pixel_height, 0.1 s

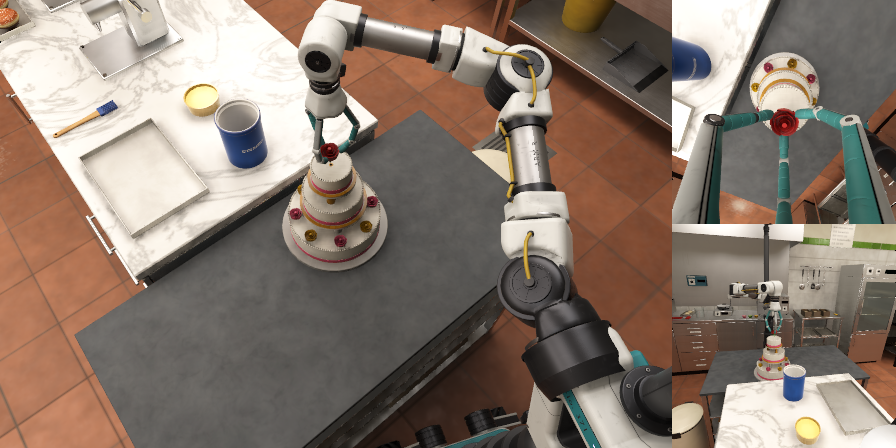R -45 923 745, 0 100 1, 62 0 -78, 37, tips 0 -24 199, 22 13 199, -22 13 199. Base. Camera 1258, -3 86 51, 100 3 0

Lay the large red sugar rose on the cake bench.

R330151335500500498485t500509498i487492496m512493497 B500500500
